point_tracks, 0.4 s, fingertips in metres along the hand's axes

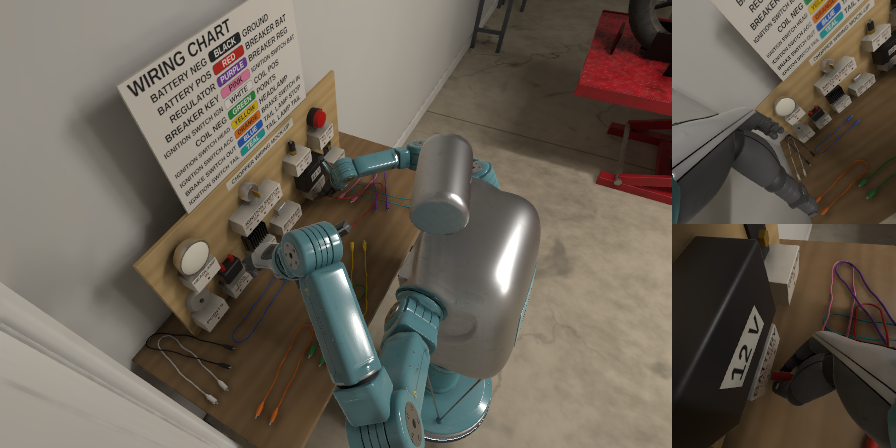R -58 -105 1462, -68 52 52, 51 -18 84, 0, tips 14 40 123, 17 56 124, 6 45 67. L -105 109 748, 6 62 78, 87 35 -35, 96, tips 15 12 123, 21 -106 124, 4 -106 125. Base. Camera 1927, -6 -62 -78
0: (341.5, 176.8, 1.400)
1: (318.3, 195.6, 1.454)
2: (321.2, 195.0, 1.470)
3 thumb: (0.014, 0.040, 0.123)
4 index: (0.017, 0.056, 0.124)
5 middle: (0.006, 0.045, 0.067)
10: (268.3, 243.3, 0.654)
11: (305.9, 291.8, 0.727)
12: (256.7, 267.6, 0.768)
13 thumb: (0.015, 0.012, 0.123)
14 index: (0.021, -0.106, 0.124)
15 middle: (0.004, -0.106, 0.125)
base: (0.000, 0.000, 0.000)

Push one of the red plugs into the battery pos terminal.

0: (341.7, 176.7, 1.400)
1: (317.3, 195.8, 1.447)
2: (322.4, 194.7, 1.477)
3 thumb: (0.015, 0.025, 0.125)
4 index: (0.015, 0.068, 0.126)
5 middle: (0.007, 0.043, 0.074)
10: (268.4, 243.2, 0.654)
11: (305.9, 291.7, 0.727)
12: (256.8, 267.6, 0.768)
